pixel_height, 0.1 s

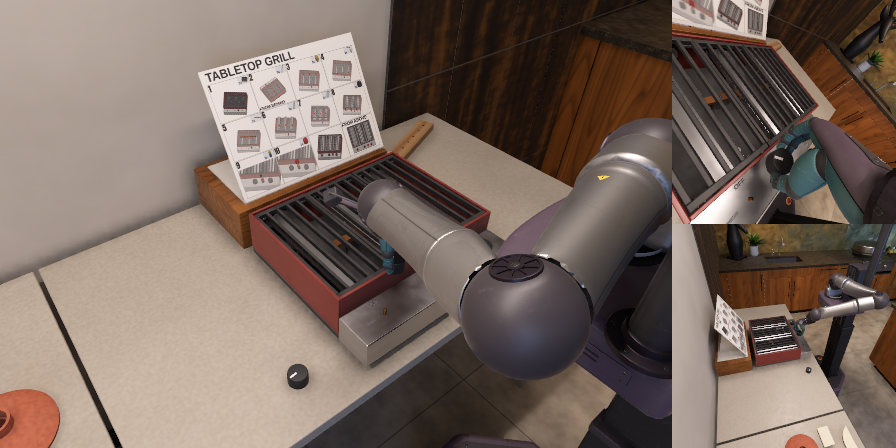R 114 662 701, 0 100 0, 49 0 87, 31, tips 15 23 124, 24 69 125, 6 69 125, -10 43 56, -22 41 51. Base. Camera 833, 0 64 77, 100 -1 0

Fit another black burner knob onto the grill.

R411254173500522500485t501519495i499491498m500491497r500500500l500500500 B500500500
